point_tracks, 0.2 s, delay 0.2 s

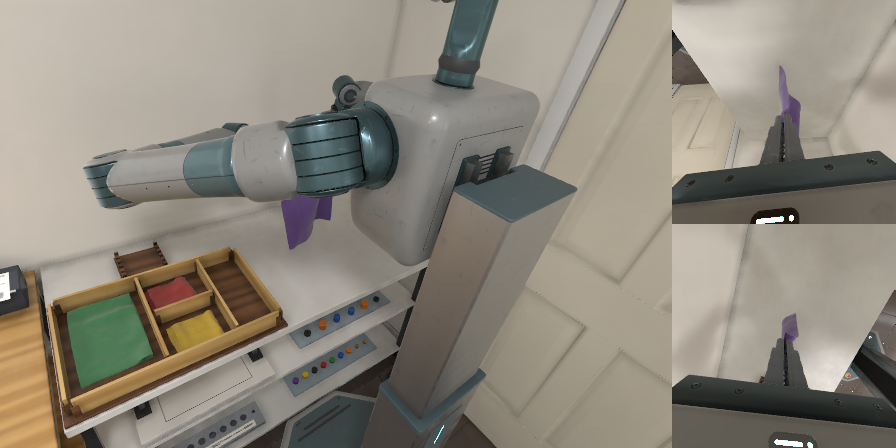R -22 -205 1260, -21 74 64, 71 56 -43, 3. L -168 -97 1173, 36 52 78, -65 -46 61, 3. Base. Camera 855, 12 -82 -56
0: (335.7, 131.5, 1.183)
1: (326.1, 161.5, 1.265)
2: (330.8, 164.8, 1.255)
10: (263.1, 168.8, 1.080)
11: (280.4, 191.2, 1.180)
12: (284.5, 194.1, 1.166)
base: (0.000, 0.000, 0.000)

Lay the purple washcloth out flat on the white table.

0: (331.2, 139.2, 1.206)
1: (326.8, 169.1, 1.289)
2: (330.5, 171.7, 1.277)
10: (265.4, 161.4, 1.090)
11: (278.6, 187.7, 1.186)
12: (281.8, 190.4, 1.174)
